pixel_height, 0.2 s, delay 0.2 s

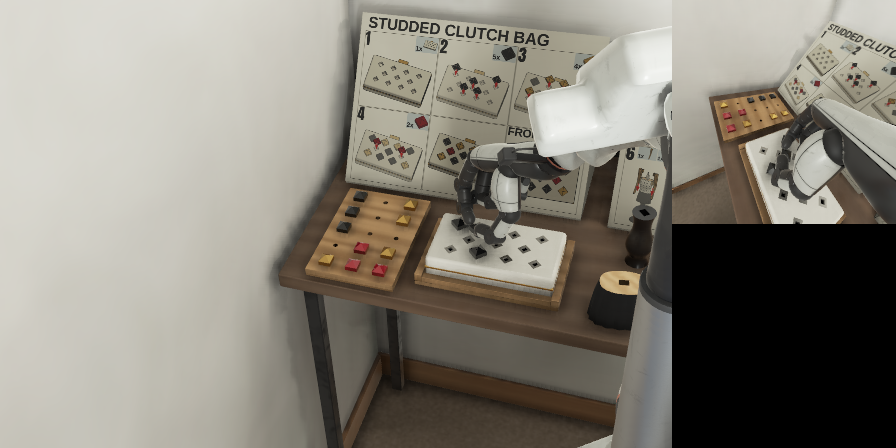R 132 965 1091, -31 94 -15, -37 2 93, 4, tips 24 48 155, 26 83 157, 9 64 90, -15 61 80, -31 59 73. Camera 1026, -6 65 76, 100 9 0

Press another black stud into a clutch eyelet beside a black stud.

R493235054499505499496t500506497i501494497m500500500r500500500l501500500
